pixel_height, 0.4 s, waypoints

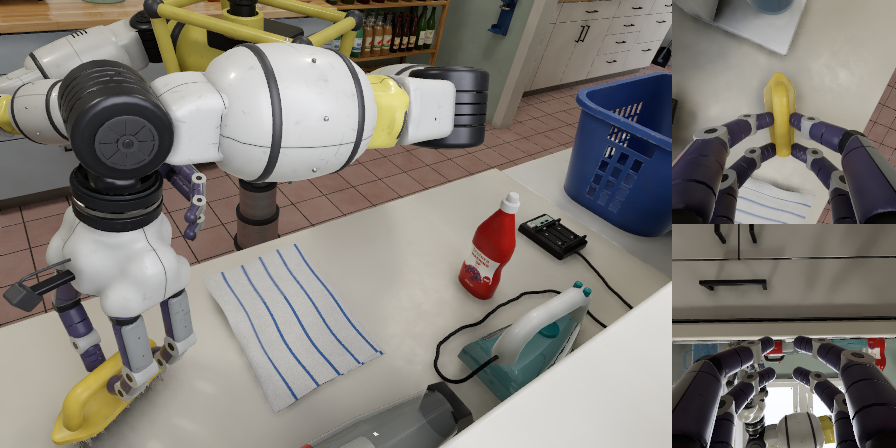R -248 587 700, 53 32 -79, 83 0 56, 30, tips 29 -28 234, 29 28 235, -29 27 235, -29 -28 234. L -219 539 371, -12 99 -5, -81 -7 58, 19, tips 29 19 233, 29 -26 234, -29 -23 234, -29 22 234. Camera 630, 7 61 79, 99 -11 0

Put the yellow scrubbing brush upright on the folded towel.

R174224043500500500501t500500500i500500500m500500500r500500500 L151310136500473500485t500477489i500535485m500536483r500466484
